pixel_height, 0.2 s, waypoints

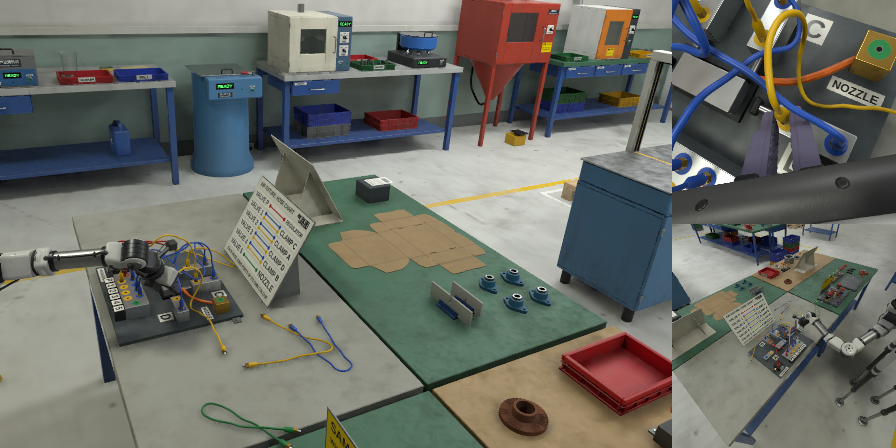R -425 912 1449, 26 79 56, 91 0 -42, 13. Base. Camera 1003, 2 43 90, 100 -5 0

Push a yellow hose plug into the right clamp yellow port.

R173287089500500500488 B500500500
